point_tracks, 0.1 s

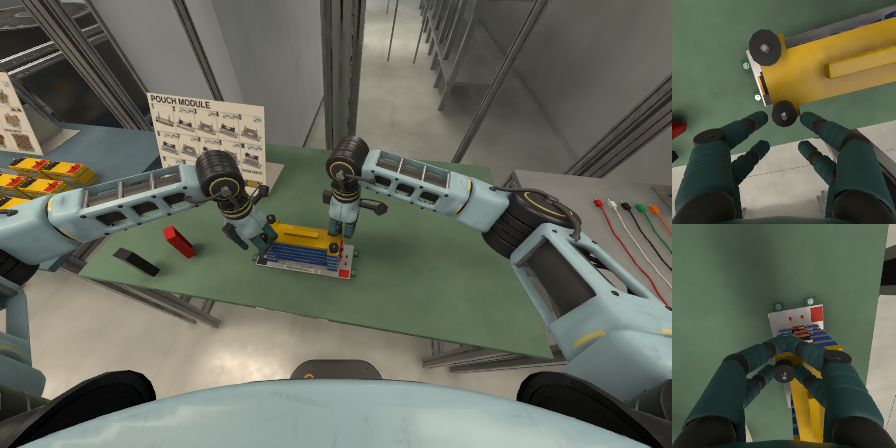R 22 13 586, 0 58 82, -31 77 -55, 0, tips 19 -3 130, 19 6 130, -19 17 130, -19 -17 131. L -197 49 559, 0 59 81, 91 34 -24, 33, tips 18 24 131, 19 -24 131, -19 -24 131, -19 24 131. Base. Head 0 54. Camera 622, 0 -58 -82
0: (345.1, 197.1, 0.488)
1: (344.5, 225.0, 0.591)
2: (342.3, 231.0, 0.580)
3: (0.019, -0.003, 0.130)
4: (0.019, 0.006, 0.130)
5: (-0.019, 0.017, 0.130)
6: (-0.019, -0.017, 0.131)
10: (239.7, 212.5, 0.462)
11: (264.9, 246.3, 0.553)
12: (247.5, 238.7, 0.565)
13: (0.018, 0.024, 0.131)
14: (0.019, -0.024, 0.131)
15: (-0.019, -0.024, 0.131)
16: (-0.019, 0.024, 0.131)
base: (0.000, 0.000, 0.000)
head: (0.002, 0.950)

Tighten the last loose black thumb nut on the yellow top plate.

0: (344.1, 198.2, 0.484)
1: (344.6, 226.5, 0.587)
2: (340.7, 231.9, 0.577)
3: (0.019, 0.023, 0.111)
4: (0.019, -0.031, 0.100)
5: (-0.019, -0.023, 0.103)
6: (-0.019, 0.024, 0.103)
10: (239.6, 212.6, 0.461)
11: (264.8, 246.4, 0.552)
12: (247.5, 238.9, 0.565)
13: (0.018, 0.025, 0.131)
